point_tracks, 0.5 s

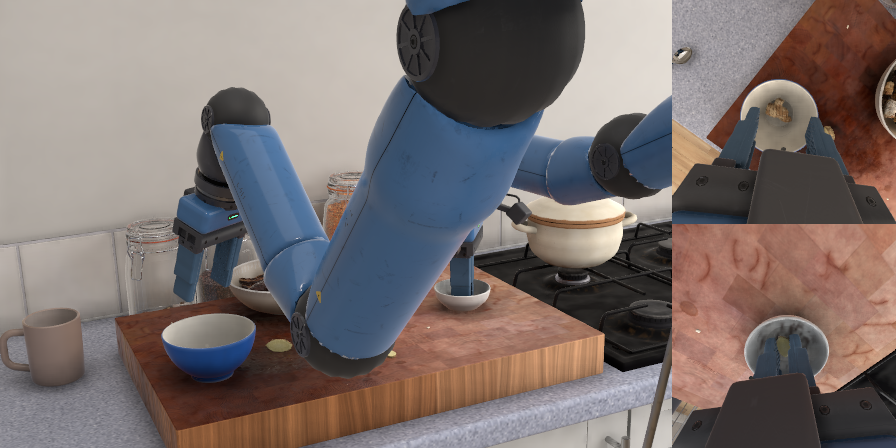R 190 103 1386, 4 96 27, 29 -27 92, 14. L -167 72 1165, -23 86 45, 60 -24 76, 55. Camera 558, -4 -96 -27
0: (460.8, 214.4, 1.354)
1: (459.4, 295.5, 1.370)
2: (463.2, 287.8, 1.402)
10: (219.3, 197.2, 1.111)
11: (223.2, 272.0, 1.194)
12: (180.9, 288.9, 1.137)

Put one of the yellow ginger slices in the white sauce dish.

0: (460.6, 214.7, 1.355)
1: (458.4, 297.4, 1.364)
2: (463.9, 286.4, 1.409)
10: (219.5, 197.3, 1.111)
11: (223.3, 272.2, 1.194)
12: (181.0, 289.1, 1.137)
